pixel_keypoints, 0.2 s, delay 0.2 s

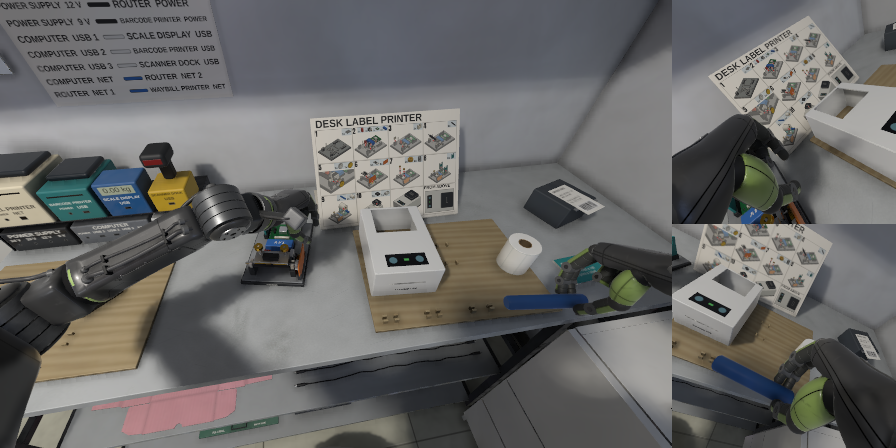R 361 112 417, -17 72 68, 0 -69 73, 16, tips 14 31 124, 23 63 125, 6 62 125, -10 43 56, -22 42 51. L -53 12 581, 31 57 76, -31 81 -49, 17, tips 15 -24 124, 15 -69 126, 6 -44 74, -10 -41 66, -21 -39 60. Base. Head 0 43. Camera 1381, 0 -73 -69

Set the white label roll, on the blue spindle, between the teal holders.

R811531500740618514733601487t500517495i500496499m499489495r500499500l501500500 L449451499471518499477497499t500500500i500500500m500501499l500500500 B496433391 E500500
